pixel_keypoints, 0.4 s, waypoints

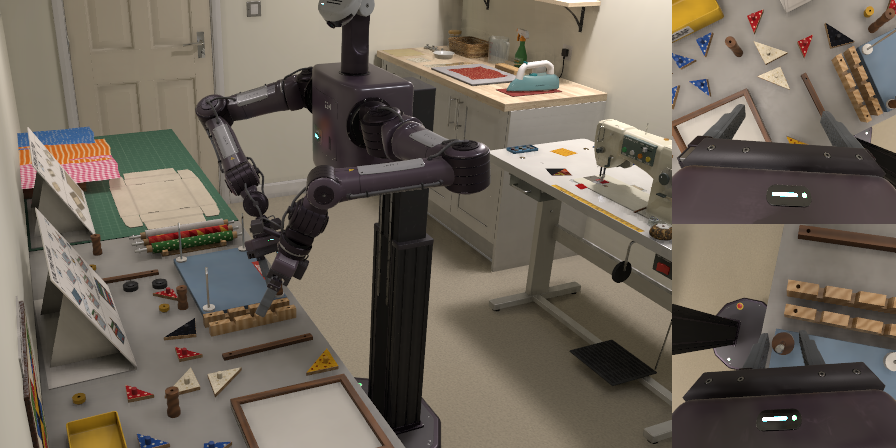R -155 147 1951, 28 96 4, -77 25 -58, 43. L -145 154 1570, -43 80 41, 13 -40 91, 110. Base. Camera 997, 1 -91 -41

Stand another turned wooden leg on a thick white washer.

R421475489 L454540500438584500425629500 B500500500
